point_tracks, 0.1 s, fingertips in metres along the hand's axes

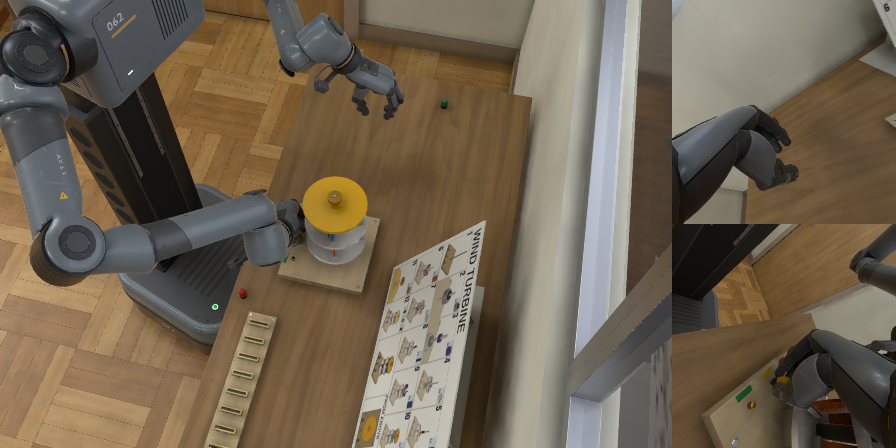R -82 20 1477, 40 36 84, -16 -88 45, 7, tips 17 33 123, 24 56 124, 6 57 125, -14 43 56. L 86 -243 1495, 5 49 87, -99 -6 9, 30, tips 17 -23 124, 26 -70 125, 6 -70 124, -13 -40 67. Base. Camera 1337, -2 -49 -87
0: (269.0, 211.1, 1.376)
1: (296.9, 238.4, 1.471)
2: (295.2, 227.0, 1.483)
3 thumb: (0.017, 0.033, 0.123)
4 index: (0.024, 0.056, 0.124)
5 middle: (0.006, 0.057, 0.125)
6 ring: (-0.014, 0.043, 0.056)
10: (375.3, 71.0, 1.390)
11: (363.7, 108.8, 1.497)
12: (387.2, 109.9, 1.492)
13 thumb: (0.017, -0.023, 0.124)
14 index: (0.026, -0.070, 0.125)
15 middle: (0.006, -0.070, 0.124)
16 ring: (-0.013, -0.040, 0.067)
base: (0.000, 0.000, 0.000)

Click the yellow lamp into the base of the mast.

0: (269.0, 212.2, 1.380)
1: (296.5, 237.9, 1.477)
2: (295.3, 229.5, 1.486)
3 thumb: (0.017, 0.047, 0.119)
4 index: (0.023, 0.049, 0.122)
5 middle: (0.006, 0.050, 0.121)
6 ring: (-0.013, 0.042, 0.056)
10: (375.3, 71.1, 1.390)
11: (363.7, 108.9, 1.497)
12: (387.2, 109.9, 1.492)
14 index: (0.025, -0.070, 0.125)
16 ring: (-0.013, -0.040, 0.066)
